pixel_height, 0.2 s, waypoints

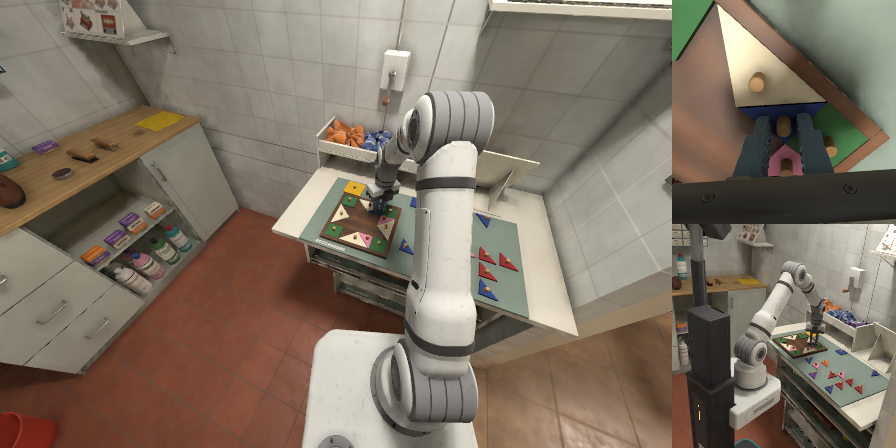R 167 624 608, 0 100 0, 92 0 40, 22. Base. Camera 662, 0 76 65, 100 0 0

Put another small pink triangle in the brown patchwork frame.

R379203063500500500500 B500500500
